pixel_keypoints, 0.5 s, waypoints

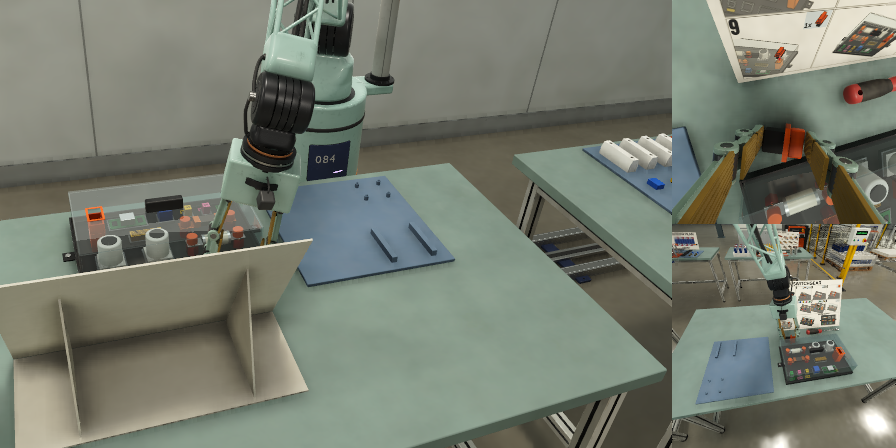R -186 80 1247, -30 80 52, -95 -22 -22, 66. Base. Camera 1617, 10 -82 -56

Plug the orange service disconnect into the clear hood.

R416479496419564495381552496 B500500500
